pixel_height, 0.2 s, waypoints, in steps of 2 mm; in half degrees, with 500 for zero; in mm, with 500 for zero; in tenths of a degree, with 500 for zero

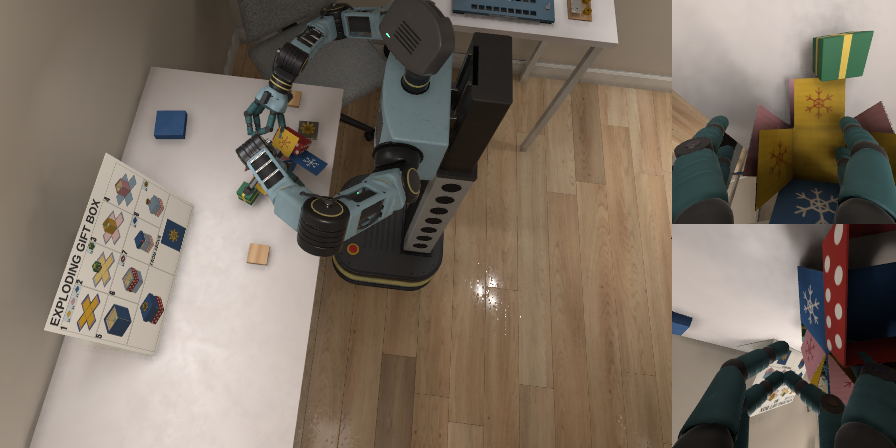R -191 1199 744, -47 65 -60, 79 1 -61, 54, tips 19 -2 129, 19 68 129, -19 6 129, -19 -7 129. L -129 1233 624, 16 97 21, -79 -1 62, 112, tips 19 66 131, 19 -66 131, -19 -66 131, -19 67 131. Base. Camera 2118, 2 93 37, 100 -2 0

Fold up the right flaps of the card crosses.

R255131459501501500499t500500500i500499501m500495498r500505498 L278176442498501501500t499500500r500500500 B500500500
